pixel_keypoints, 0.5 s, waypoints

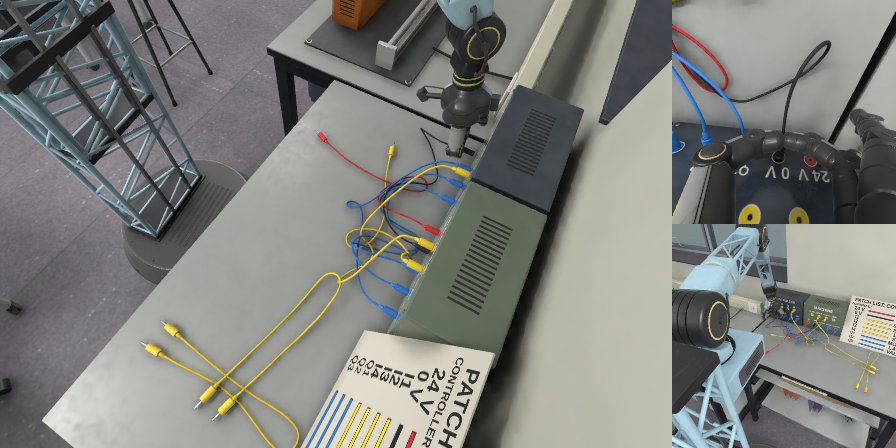R 296 -185 846, 19 55 81, 43 -79 43, 0, tips 0 -11 160, 30 94 176, 0 7 162, -30 102 174. Camera 712, 3 -46 -89

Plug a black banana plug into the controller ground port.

R634326495627392495629383495t500515489i500500500m500476483r500505497
